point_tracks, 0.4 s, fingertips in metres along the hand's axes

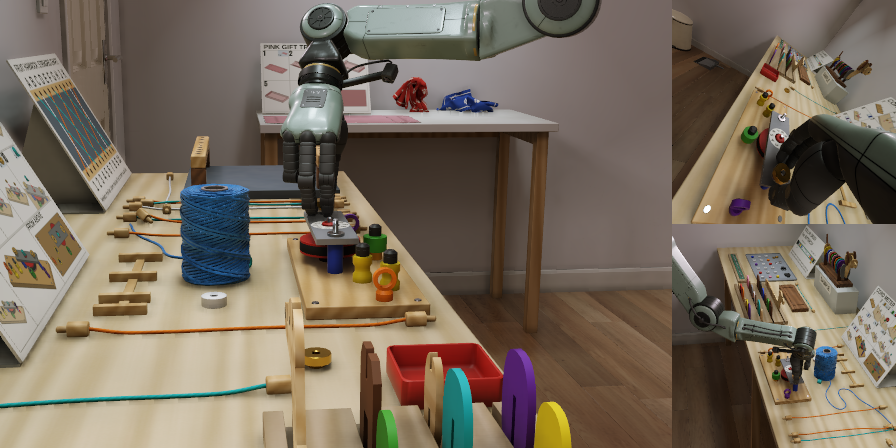R -17 -34 1264, 0 98 21, -20 21 -96, 36, tips 19 29 149, 30 84 150, 8 84 150, -13 48 80. Camera 318, 1 -98 -21
0: (322.4, 113.9, 1.239)
1: (327.0, 195.5, 1.291)
2: (318.6, 202.7, 1.237)
3 thumb: (0.019, 0.029, 0.149)
4 index: (0.030, 0.084, 0.150)
5 middle: (0.008, 0.084, 0.150)
6 ring: (-0.013, 0.048, 0.080)

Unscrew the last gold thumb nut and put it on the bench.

0: (323.4, 114.1, 1.238)
1: (337.6, 196.9, 1.282)
2: (308.1, 201.6, 1.246)
3 thumb: (0.019, 0.029, 0.148)
5 middle: (0.008, 0.083, 0.149)
